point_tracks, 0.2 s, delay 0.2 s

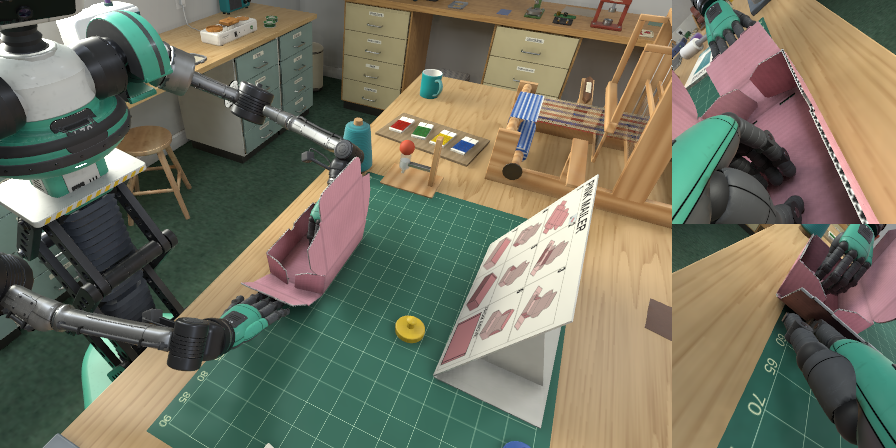R -177 231 864, 5 66 75, 44 -69 58, 28, tips 55 104 74, 27 143 97, 4 150 106, -18 145 98, -40 123 85. L -38 42 1070, -7 83 55, 41 -48 78, 18, tips 16 -33 123, 21 -66 125, 4 -66 126, -12 -67 121, -27 -69 109. Base. Camera 1615, 3 -77 -64
0: (231.1, 308.7, 0.774)
1: (237.8, 350.7, 0.850)
2: (251.5, 330.1, 0.878)
3: (0.055, 0.104, 0.074)
4: (0.027, 0.143, 0.097)
5: (0.004, 0.150, 0.106)
6: (-0.018, 0.145, 0.098)
7: (-0.040, 0.123, 0.085)
10: (322.0, 197.7, 1.004)
11: (322.7, 236.2, 1.085)
12: (315.8, 244.2, 1.055)
13: (0.016, -0.033, 0.123)
14: (0.021, -0.066, 0.125)
15: (0.004, -0.066, 0.126)
16: (-0.012, -0.067, 0.121)
17: (-0.027, -0.069, 0.109)
base: (0.000, 0.000, 0.000)

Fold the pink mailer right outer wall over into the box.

0: (233.6, 306.0, 0.777)
1: (241.3, 346.5, 0.856)
2: (254.6, 325.9, 0.882)
5: (0.004, 0.153, 0.102)
7: (-0.039, 0.122, 0.085)
10: (322.3, 200.6, 1.010)
11: (323.7, 237.4, 1.096)
12: (314.7, 248.1, 1.056)
13: (0.014, -0.020, 0.126)
14: (0.021, -0.066, 0.126)
15: (0.004, -0.067, 0.126)
